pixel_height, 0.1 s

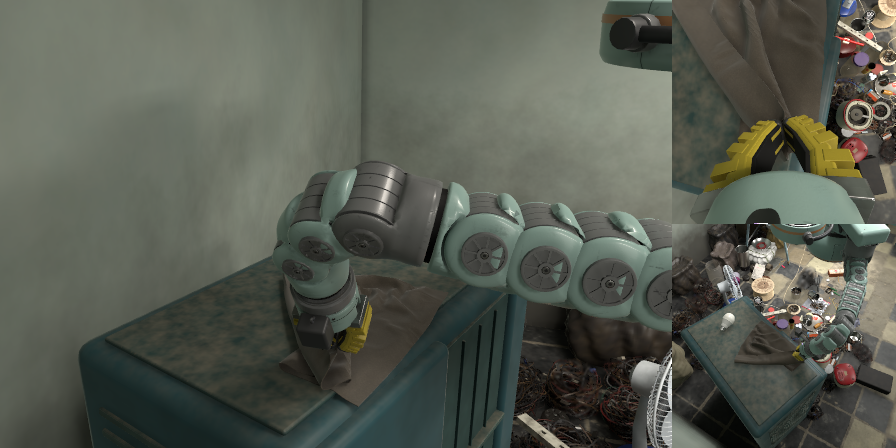R 2 371 631, 15 86 49, 96 0 -29, 2. Camera 427, 0 34 94, 100 0 0

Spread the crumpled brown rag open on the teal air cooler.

R340344045495509502503
